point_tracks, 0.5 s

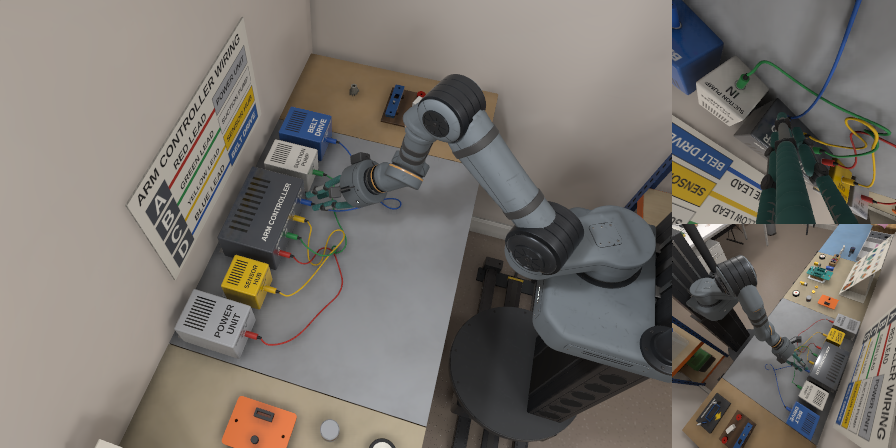R -48 -63 1308, -67 17 73, 68 54 49, 26. Camera 1963, -1 -51 -86
0: (348.7, 187.6, 1.221)
1: (309.5, 192.6, 1.297)
2: (322.3, 203.1, 1.320)

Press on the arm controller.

0: (374.7, 179.0, 1.158)
1: (325.6, 179.5, 1.223)
2: (351.3, 201.3, 1.267)
